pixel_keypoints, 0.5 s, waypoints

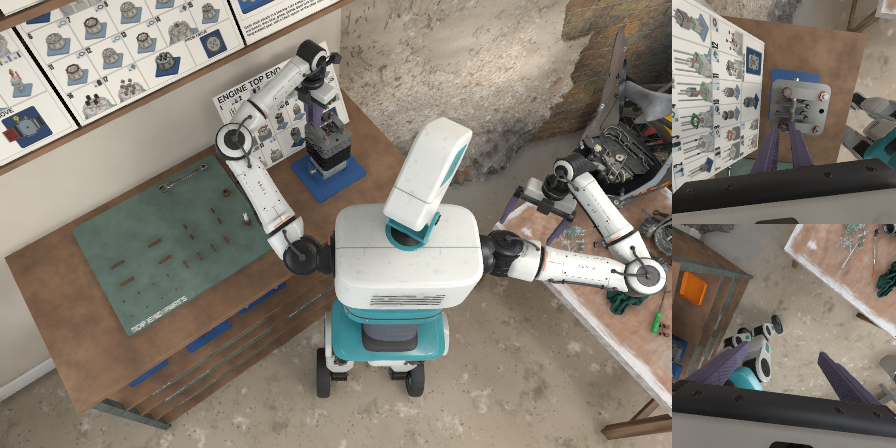R 545 16 1443, -12 60 79, 87 44 -20, 128. L -66 -307 1495, -2 45 90, 77 57 -27, 18. Base. Camera 1465, 2 -45 -89

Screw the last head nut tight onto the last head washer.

R707467500 L476303500483341506471347494 B500500500
